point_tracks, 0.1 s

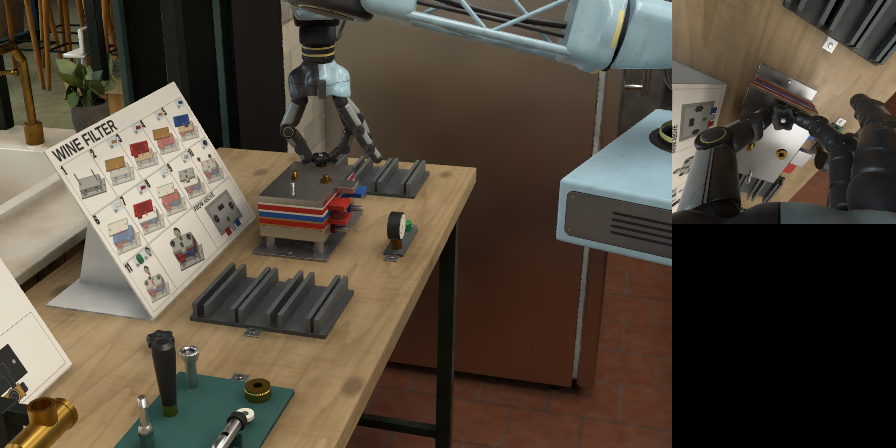R -28 -136 1726, 2 92 40, 99 -6 8, 28, tips 0 -28 175, 30 95 176, 0 24 177, -30 101 174. Camera 684, -2 -92 -39
0: (318.4, 89.0, 1.679)
1: (307.5, 151.8, 1.724)
2: (333.0, 150.4, 1.728)
3: (0.000, -0.028, 0.175)
4: (0.030, 0.095, 0.176)
5: (0.000, 0.024, 0.177)
6: (-0.030, 0.101, 0.174)

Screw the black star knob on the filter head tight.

0: (318.5, 88.6, 1.678)
1: (312.0, 150.2, 1.730)
2: (329.0, 151.4, 1.721)
3: (0.000, 0.002, 0.162)
4: (0.030, 0.094, 0.176)
5: (0.000, -0.020, 0.154)
6: (-0.030, 0.107, 0.170)
